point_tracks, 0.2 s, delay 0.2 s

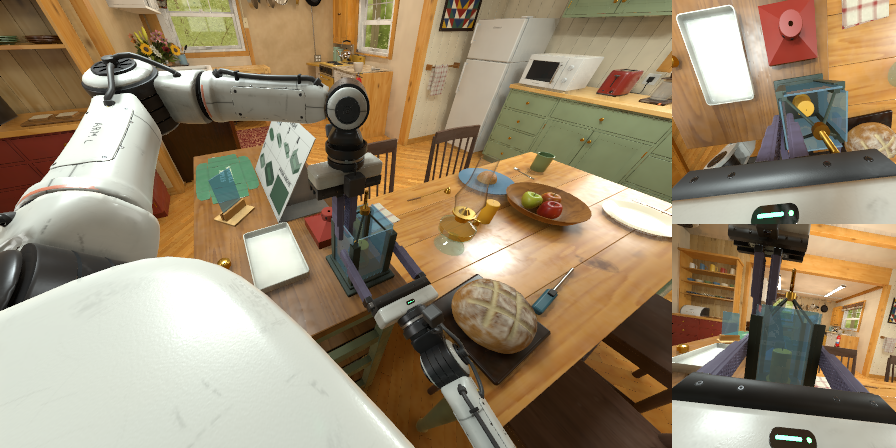R 75 55 529, -43 -72 55, 90 -29 33, 112. L 17 17 502, 0 75 66, 90 -29 32, 12. Base. Head 45 41. Camera 501, 0 -75 -66
0: (396.3, 291.4, 0.463)
1: (341.9, 255.9, 0.507)
2: (389.7, 237.8, 0.550)
10: (344.1, 184.4, 0.423)
11: (348.9, 228.6, 0.507)
12: (336.4, 232.8, 0.497)
base: (0.000, 0.000, 0.000)
head: (0.780, 0.722)

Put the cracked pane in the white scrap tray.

0: (396.2, 291.4, 0.463)
1: (343.2, 255.4, 0.508)
2: (388.4, 238.3, 0.549)
10: (344.1, 183.0, 0.421)
11: (346.7, 228.4, 0.503)
12: (338.8, 231.0, 0.497)
head: (0.779, 0.721)
